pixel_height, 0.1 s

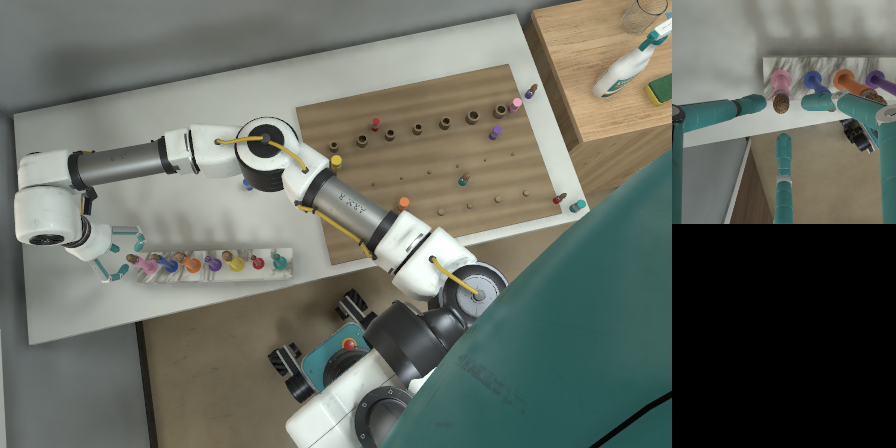R -445 1026 206, 1 100 0, 88 -1 -47, 37, tips 0 -25 200, 22 12 200, -22 12 199. Base. Camera 1212, 0 97 26, 100 0 0

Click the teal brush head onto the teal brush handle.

R124253190500500500501t500500500i500500500m500500500 B500500500
